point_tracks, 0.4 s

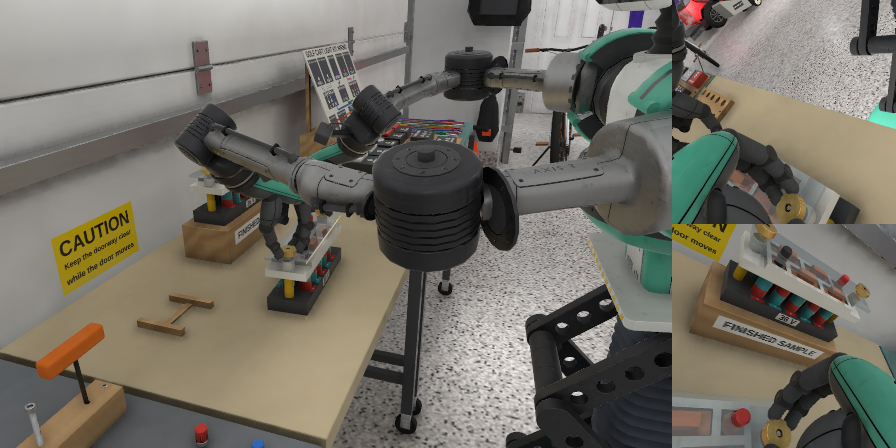R -26 -32 954, -3 91 41, -72 -30 63, 18, tips 15 30 124, 24 63 125, 6 63 125, -10 42 56, -22 42 51. L -76 37 790, 3 91 41, -72 30 -62, 18, tips 15 -31 124, 24 -64 125, 6 -64 124, -10 -43 55, -22 -41 51. Base. Camera 1298, 0 -92 -38
0: (322.5, 142.8, 0.905)
1: (328.4, 208.5, 0.942)
2: (314.3, 202.8, 0.965)
3: (0.015, 0.030, 0.124)
4: (0.024, 0.063, 0.125)
5: (0.006, 0.063, 0.125)
6: (-0.010, 0.042, 0.056)
7: (-0.022, 0.042, 0.051)
10: (280.6, 172.7, 0.741)
11: (276.2, 250.8, 0.778)
12: (295.4, 242.7, 0.802)
13: (0.015, -0.031, 0.124)
14: (0.024, -0.064, 0.125)
15: (0.006, -0.064, 0.124)
16: (-0.010, -0.043, 0.055)
17: (-0.022, -0.041, 0.051)
base: (0.000, 0.000, 0.000)

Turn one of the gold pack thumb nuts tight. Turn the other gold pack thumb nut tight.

0: (322.6, 139.7, 0.903)
1: (326.2, 204.5, 0.944)
2: (317.0, 201.1, 0.959)
3: (0.015, 0.032, 0.124)
4: (0.024, 0.062, 0.125)
5: (0.006, 0.062, 0.125)
6: (-0.010, 0.042, 0.057)
10: (280.8, 168.7, 0.740)
11: (280.1, 245.7, 0.781)
12: (292.2, 240.5, 0.797)
13: (0.016, -0.033, 0.124)
14: (0.024, -0.063, 0.125)
15: (0.006, -0.063, 0.124)
16: (-0.010, -0.044, 0.055)
17: (-0.021, -0.041, 0.051)
